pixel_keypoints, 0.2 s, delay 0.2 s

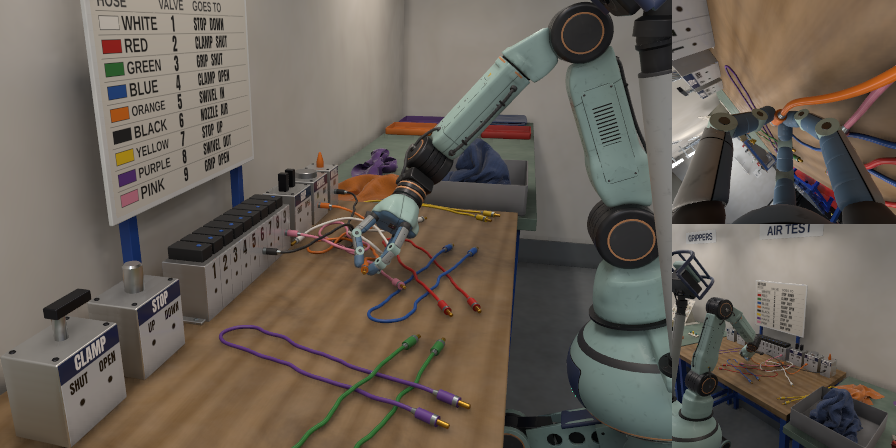R 62 78 1111, -48 80 -35, 87 50 -4, 5, tips 0 -19 146, 5 3 145, -4 4 145. Base. Camera 461, -1 -95 -30

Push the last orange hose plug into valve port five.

R564488480509540506529570497t500530482i467481468m533479467 B500500500
